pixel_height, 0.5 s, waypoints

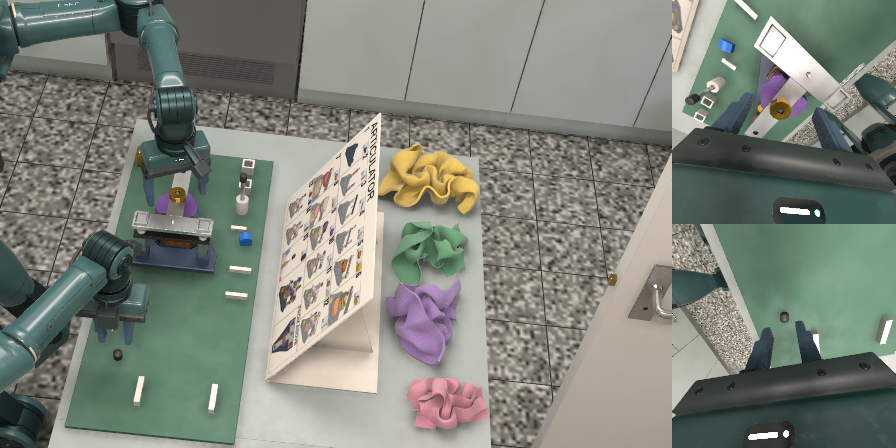R -219 1470 1022, 0 100 0, 100 0 -5, 32. L -144 1400 1287, 0 100 0, -92 0 -39, 84. Base. Camera 1543, 8 75 66, 99 -10 0

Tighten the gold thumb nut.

R114334072 L175195137500548500500 B500500500
